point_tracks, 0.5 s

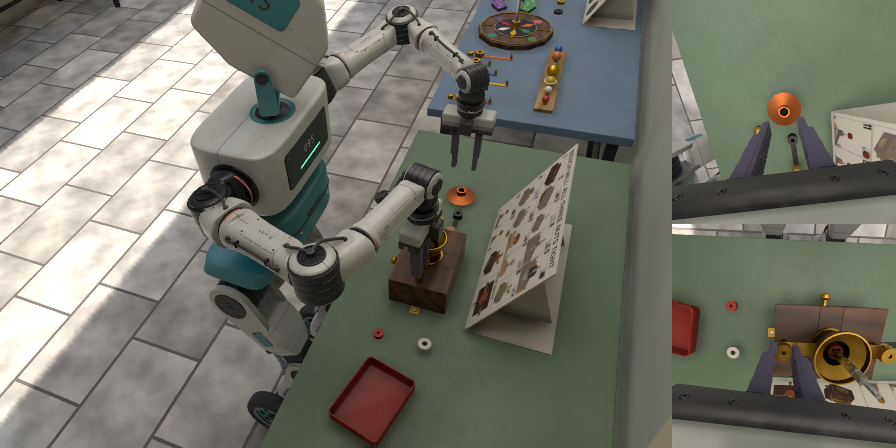R 190 98 1244, 9 70 71, 48 -65 59, 23. L 350 -166 1490, 8 71 70, 92 21 -32, 43. Base. Camera 1093, -8 -70 -71
0: (419.7, 229.6, 1.159)
1: (414.8, 272.9, 1.231)
2: (422.1, 259.7, 1.257)
10: (467.3, 125.5, 1.405)
11: (474.9, 164.2, 1.479)
12: (452.0, 160.1, 1.500)
base: (0.000, 0.000, 0.000)

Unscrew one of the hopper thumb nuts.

0: (420.3, 229.5, 1.159)
1: (424.9, 275.1, 1.224)
2: (413.2, 257.4, 1.264)
10: (467.4, 125.4, 1.405)
11: (475.0, 164.1, 1.479)
12: (452.1, 160.0, 1.499)
